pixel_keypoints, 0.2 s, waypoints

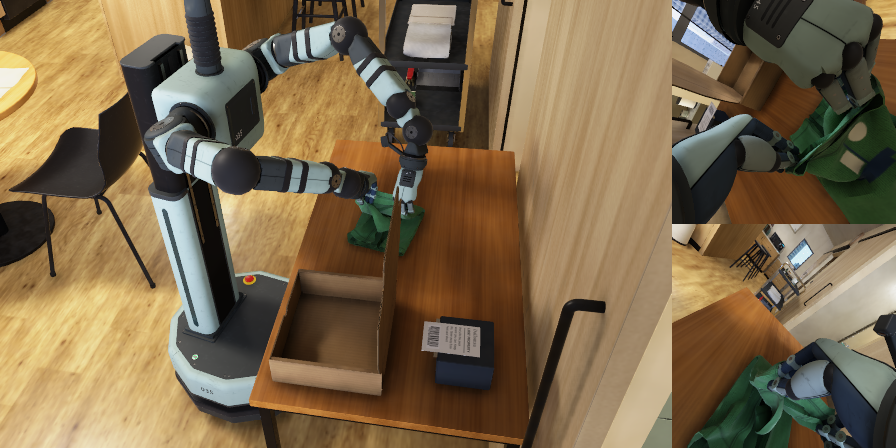R 67 -65 1562, 13 59 80, 37 -77 51, 0, tips 12 32 105, 19 42 105, 2 41 107, -11 38 103. L 167 -41 1526, 13 58 80, 35 -79 51, 0, tips 11 -34 106, 19 -41 105, 4 -44 106, -10 -38 102. Base. Camera 1869, -4 -76 -65

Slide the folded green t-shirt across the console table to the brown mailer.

R518428499523475502526466501t502519493i498490496m502492496r500500500 L562443499566479501564489501t503480493i497510496m500505497r500499500 B500500500
